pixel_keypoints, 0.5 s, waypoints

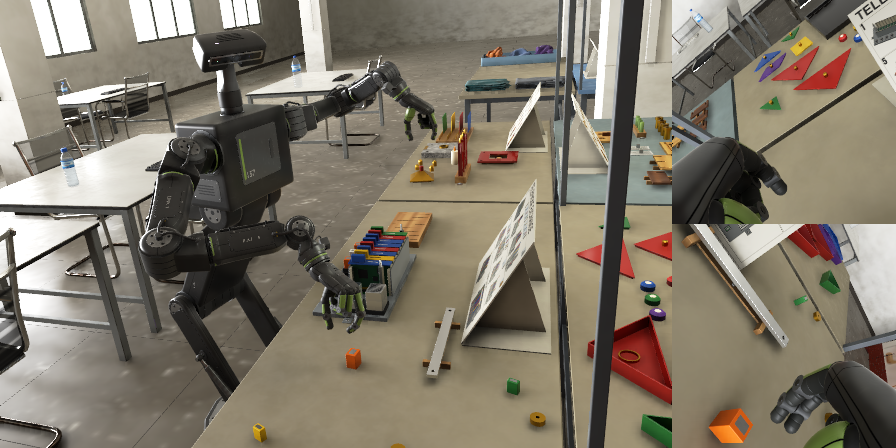R 11 220 1244, -5 100 2, 92 6 -38, 34, tips 15 22 124, 24 72 126, 7 71 125, -10 40 66, -21 39 60. L 271 -276 1792, 10 93 36, -97 0 26, 35, tips 15 -12 124, 15 -81 126, 6 -43 74, -10 -41 66, -22 -39 59. Base. Camera 756, -10 -93 -36

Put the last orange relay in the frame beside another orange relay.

R515579480498658484522666478t499500500i500500500m500500500r500500500l500500500 L583311500577368500591367501t500500500m500500500r500500500l500500500 B500500500
